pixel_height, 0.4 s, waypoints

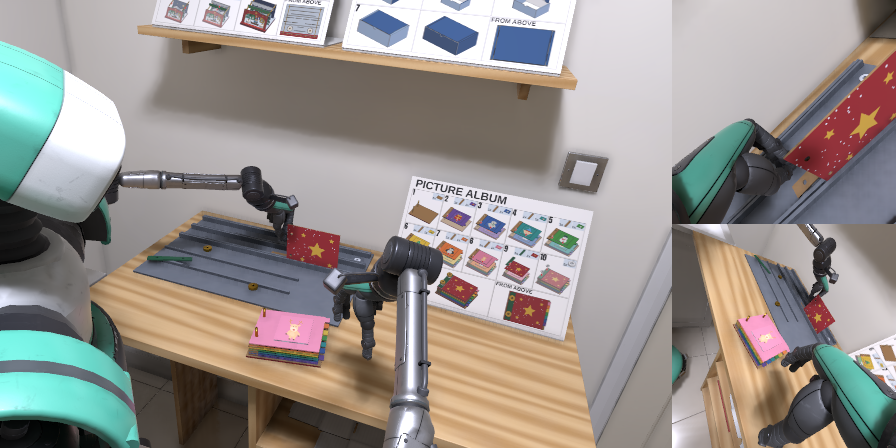R 70 512 615, 0 100 -2, -39 2 92, 86, tips 15 -4 124, 24 97 126, 6 97 125, -10 41 66, -21 39 60. L -99 616 1111, 1 100 6, -48 5 -88, 0, tips 14 -46 123, 23 -50 125, 6 -54 124, -10 -42 56, -22 -41 51. Base. Camera 679, 3 45 89, 100 -8 0

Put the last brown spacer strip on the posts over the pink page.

R353330168500500500499t500500500i500500500m500500500r500500500l501500500 L281241050500499500500t503487495i498508497m500504498r500498499l501501501 B500500500
